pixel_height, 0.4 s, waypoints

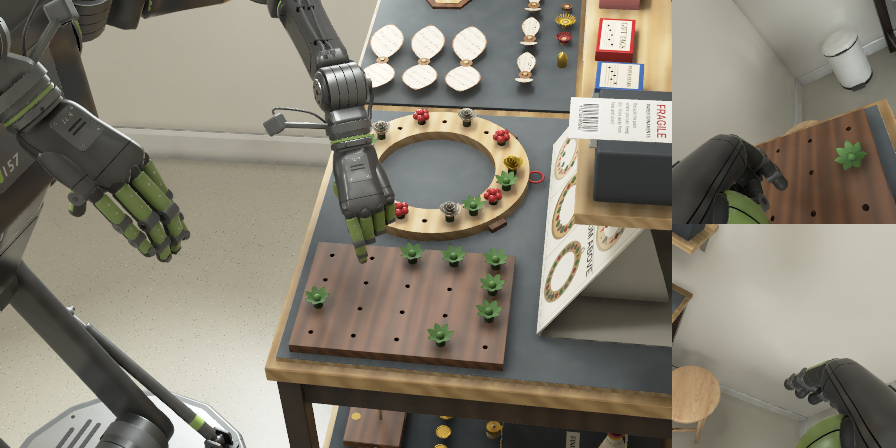R -273 718 803, 0 100 0, 90 0 -43, 96, tips 15 -12 123, 21 106 124, 4 106 125, -13 107 122, -28 104 102. L -74 1121 1172, 0 100 -5, -20 5 98, 31, tips 15 -15 125, 15 -78 125, 6 -44 74, -10 -40 66, -22 -40 59. Base. Camera 1217, -6 68 73, 100 9 0

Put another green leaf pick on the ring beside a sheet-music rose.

R125219499500500500500 L313273091500516500501t500500500i500500499m500500499r500499500l500500500 B500500500
